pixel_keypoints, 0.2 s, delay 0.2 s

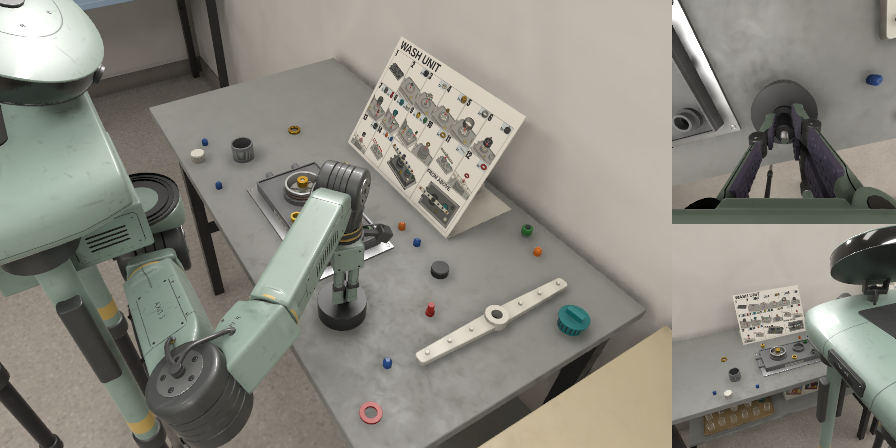R 12 119 971, 0 72 69, 24 67 -70, 18. Base. Camera 824, 0 -72 -69

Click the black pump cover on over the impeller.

R506516486504576485508594490 B500500500
